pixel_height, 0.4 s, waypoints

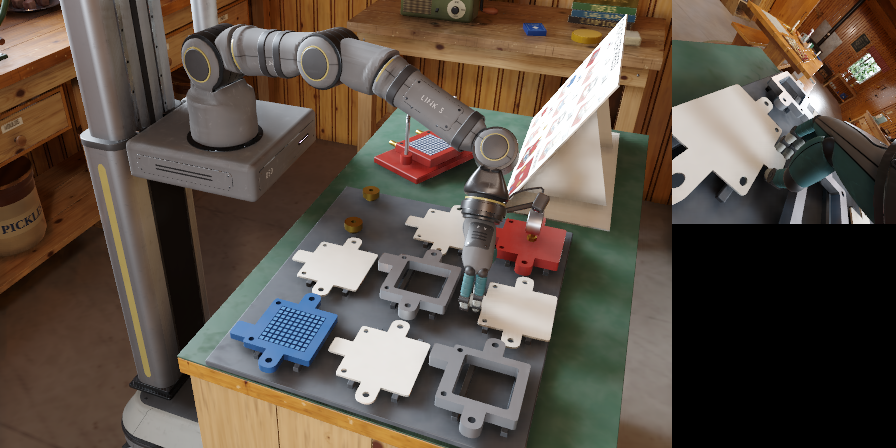R 202 632 762, -1 100 -2, -37 -2 -93, 24, tips 13 20 104, 18 56 106, 3 57 106. Base. Camera 657, 0 55 84, 100 1 0

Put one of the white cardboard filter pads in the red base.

R475294030500500500485t500508499i500495499m500497499
